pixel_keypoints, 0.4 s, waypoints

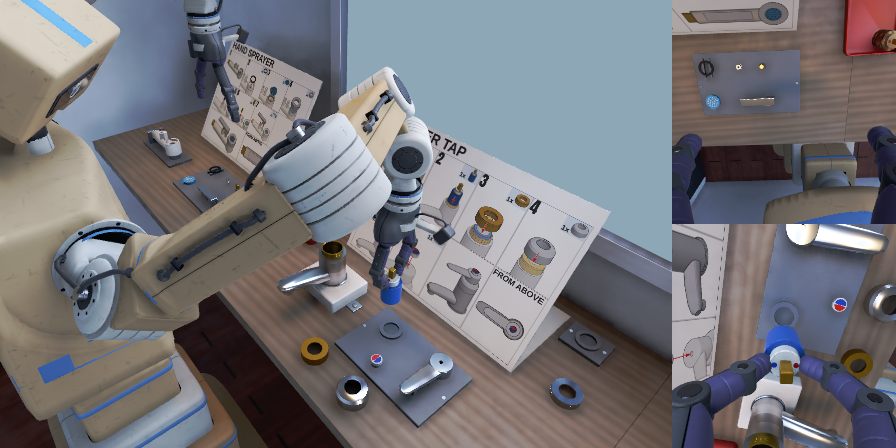R 91 83 767, -1 79 62, -64 47 -61, 19, tips 0 -17 145, 0 19 146. L -249 -252 982, -1 79 62, 64 48 -61, 126, tips 0 75 146, 0 -74 147. Base. Camera 677, 0 -79 -62

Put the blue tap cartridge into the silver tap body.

R556466493556551485544559501t500514494i500474488 L372231500398337500365303500 B500500500
